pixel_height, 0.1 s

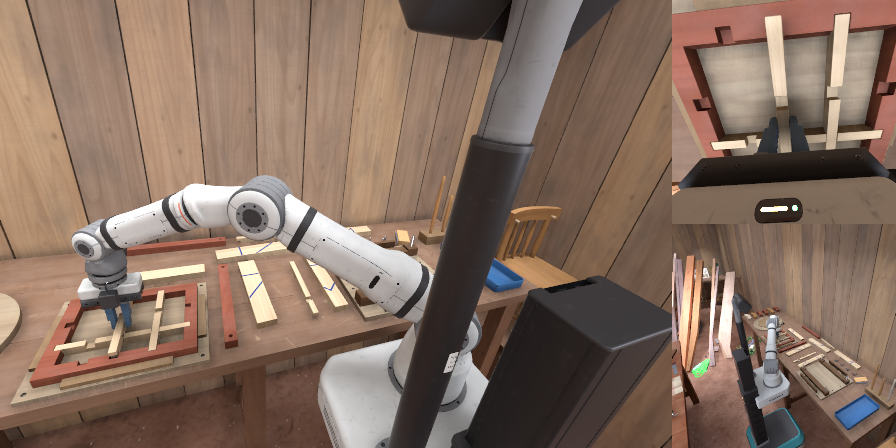R -459 579 572, 0 100 1, 93 0 37, 15. Base. Camera 626, 4 43 90, 100 -9 0

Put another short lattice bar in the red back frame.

R121322041500500500493 B500500500
